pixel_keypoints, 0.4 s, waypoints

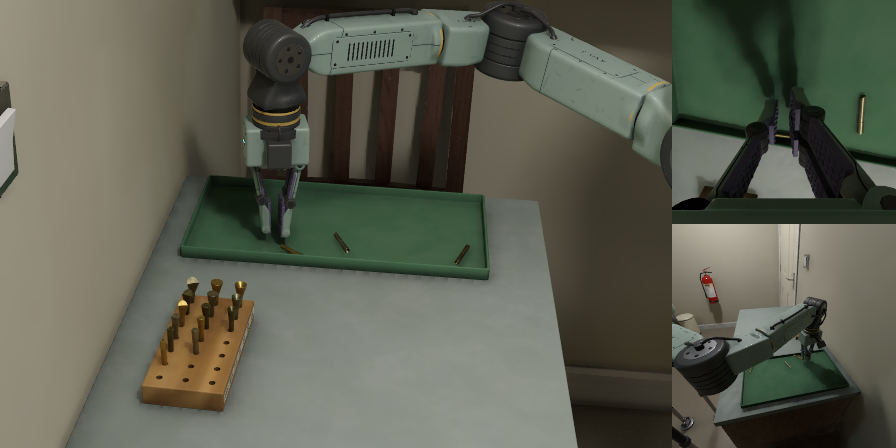R -85 -6 1552, -4 87 48, 99 -4 15, 11. Base. Camera 790, 4 -87 -49

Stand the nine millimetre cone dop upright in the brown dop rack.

R446384492435506489455498496 B500500500
